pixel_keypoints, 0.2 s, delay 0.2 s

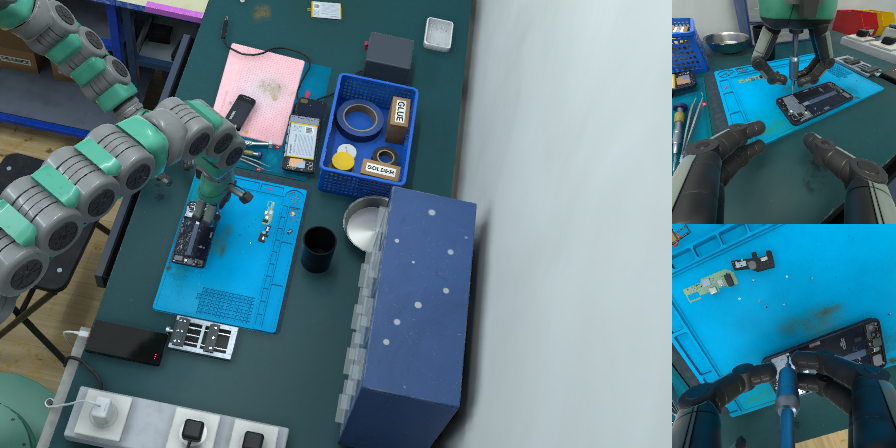R -254 -25 1751, -13 53 84, -46 71 -53, 13, tips 0 -16 129, 12 15 130, -12 15 130. L -344 -114 1779, 59 78 21, -64 61 -47, 40, tips 0 29 145, 12 -28 146, -12 -28 147. Camera 1531, 13 -53 -84

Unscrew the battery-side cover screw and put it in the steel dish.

R382433501383477499378488502t500504500i500493500m500493500 L306353500330433499352407501t500500500i500500500m500500500
